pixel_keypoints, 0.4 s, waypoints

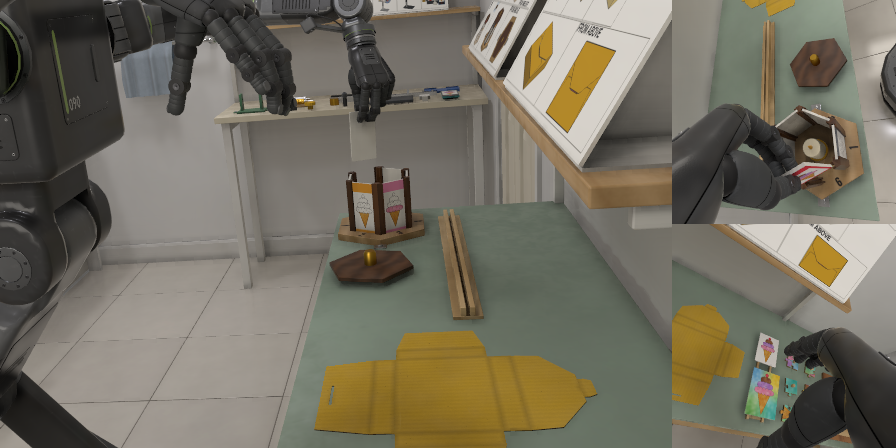R -102 -118 698, 9 95 31, 94 2 -34, 96, tips 15 -12 123, 21 106 124, 4 106 125, -13 107 122, -28 104 102. L 54 -211 1450, -3 87 49, -37 -47 80, 0, tips 15 -35 125, 21 -48 120, 5 -48 119, -9 -38 59, -21 -38 54. Camera 1259, -9 -95 -31

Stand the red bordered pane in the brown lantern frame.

R375129500341319500448312500 L528261502523345503528352500t502483494i499507496m500506496r500500500l500500501
